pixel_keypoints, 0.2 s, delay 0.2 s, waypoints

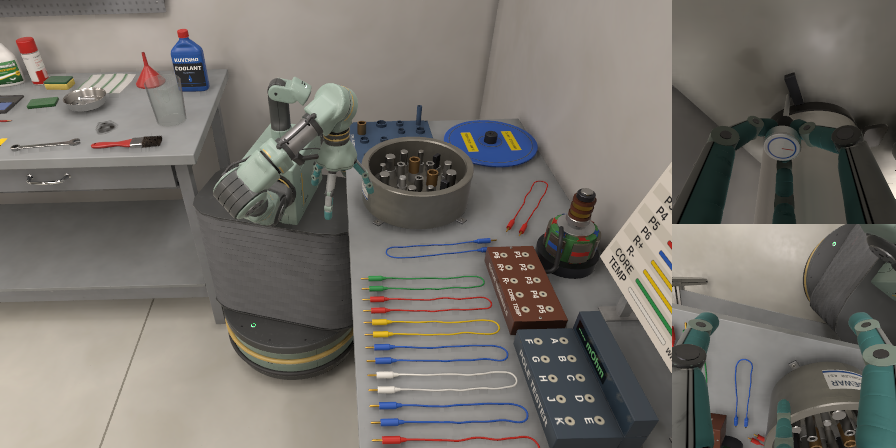R 4 -73 1244, 2 78 63, 27 -61 75, 142, tips 0 -82 147, 71 41 147, -71 41 147. L 61 49 2464, -31 68 66, 22 73 -64, 15, tips 0 16 145, 14 -8 145, -13 -7 145. Base. Camera 1707, -2 -78 -63

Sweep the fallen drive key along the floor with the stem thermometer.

R500390500491484500509427500i500500500 L520489499511517501511512497t502477486i472521477m521514485 B500500500
